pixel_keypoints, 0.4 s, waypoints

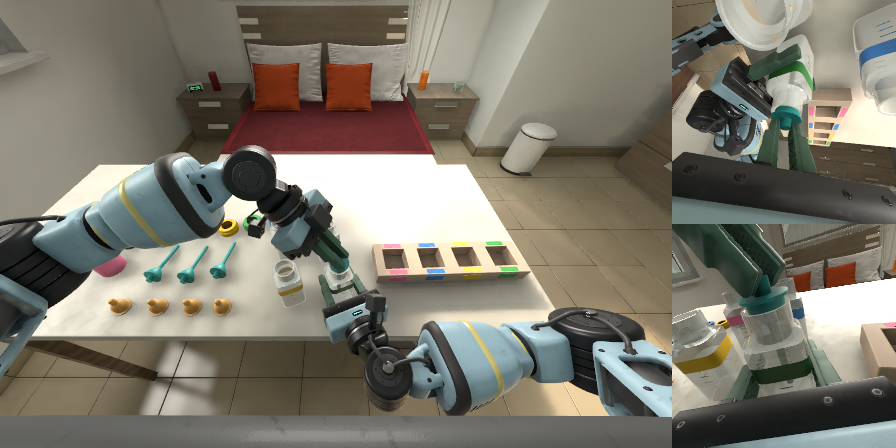R 0 114 509, -37 -57 73, 93 -28 25, 51. L 6 62 432, 61 66 44, 32 -71 63, 13. Base. Head 0 49. Camera 511, 0 -66 -75

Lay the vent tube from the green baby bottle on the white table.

R524651500487584502512570497 L456476481505536480500553487 B500500500 E502500
